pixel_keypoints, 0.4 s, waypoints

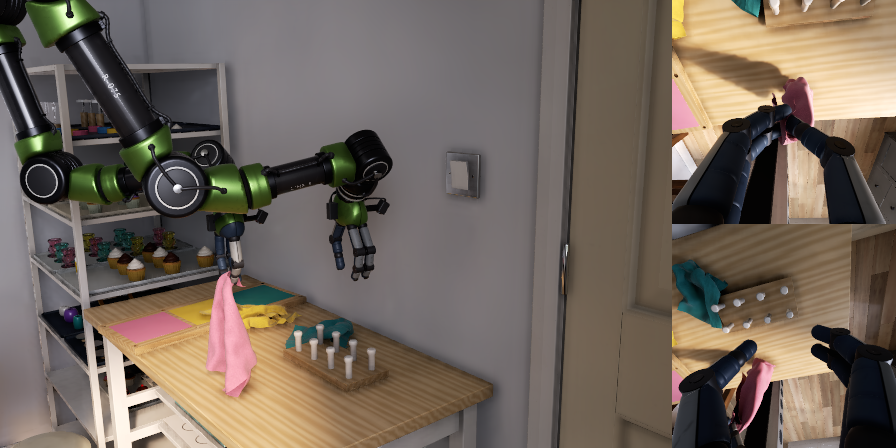R 28 85 1309, 2 98 21, 48 17 -86, 60, tips 0 -39 145, 12 38 146, -12 38 146. L -208 106 1337, 3 97 24, 46 19 -87, 0, tips 0 6 144, 12 -1 146, -12 -3 147. Base. Camera 1383, -3 -98 -21

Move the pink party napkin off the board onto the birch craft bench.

R512473500502555502524571498t500500499i500501500m500501500 L373566584380647580374642581t500469479i500525483m500527483
